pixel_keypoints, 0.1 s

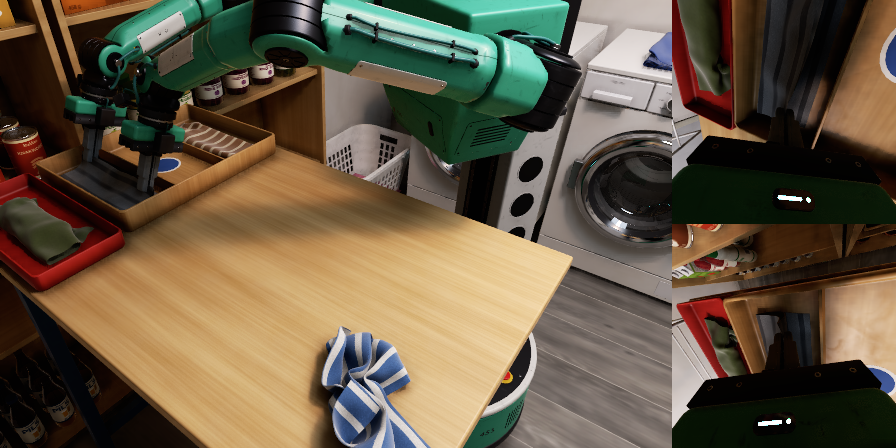R -532 -148 1078, -26 92 28, 55 -10 83, 2. L -375 -78 979, -26 92 28, 56 -10 83, 3. Base. Camera 551, -1 -81 -58

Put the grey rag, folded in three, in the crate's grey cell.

R270322516257402514264402509 L327358517321444514309445509 B500500500
